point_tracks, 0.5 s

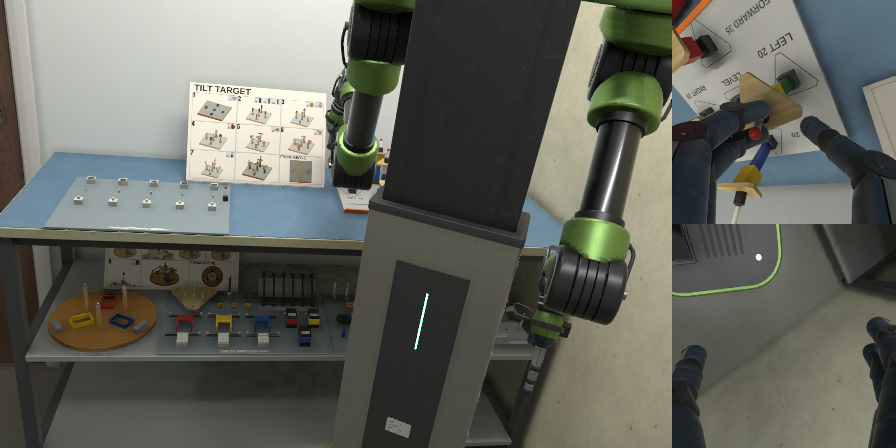R 434 304 1262, -4 81 59, 37 -53 76, 126, tips 0 -75 146, 12 74 147, -12 74 147. L 38 -199 1720, 22 88 41, -88 -1 48, 25, tips 0 22 145, 12 -20 146, -12 -20 146. Base. Camera 1509, 12 -90 -42
0: (546.0, 322.4, 1.191)
1: (527.9, 385.5, 1.207)
2: (535.4, 338.0, 1.317)
3: (0.000, -0.075, 0.146)
4: (0.012, 0.074, 0.147)
5: (-0.012, 0.074, 0.147)
10: (339.1, 118.3, 1.671)
11: (341.0, 157.0, 1.731)
12: (354.3, 156.3, 1.710)
13: (0.000, 0.022, 0.145)
14: (0.012, -0.020, 0.146)
15: (-0.012, -0.020, 0.146)
base: (0.000, 0.000, 0.000)

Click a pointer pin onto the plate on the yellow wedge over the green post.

0: (546.0, 322.2, 1.192)
1: (527.9, 385.4, 1.207)
2: (535.4, 337.9, 1.318)
10: (339.6, 119.8, 1.673)
11: (340.6, 158.4, 1.734)
12: (355.2, 157.8, 1.710)
14: (0.012, -0.024, 0.148)
15: (-0.012, -0.025, 0.148)
